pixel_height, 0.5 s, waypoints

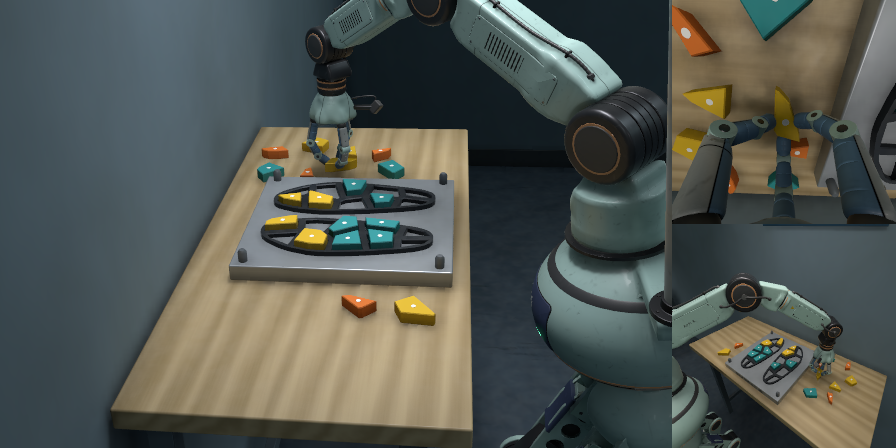R -31 743 1679, 0 100 0, -55 0 -83, 21, tips 0 -18 145, 18 10 145, -15 8 145. Base. Camera 784, -2 47 88, 100 4 0

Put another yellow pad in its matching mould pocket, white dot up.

R325151075499585500485t500526484i465480472m533482474 B500500500
